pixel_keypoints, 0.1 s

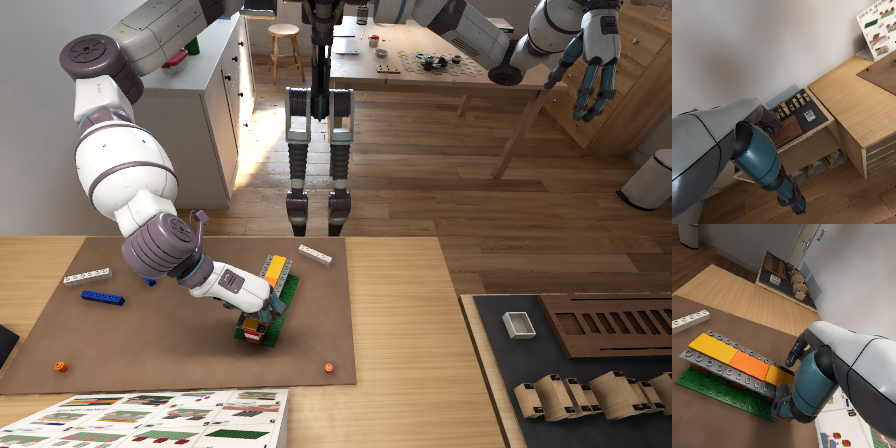R -172 189 693, -2 64 76, 96 23 -17, 19, tips 24 30 133, 25 86 136, 9 54 91. L 531 -293 755, -6 67 74, -6 -75 66, 119, tips 21 13 152, 30 -130 154, 6 -130 154. Base. Camera 748, 6 -67 -74

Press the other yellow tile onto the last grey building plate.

R408589501411628500426634502t501500500i500500500m500500502 L761226500 B500500500
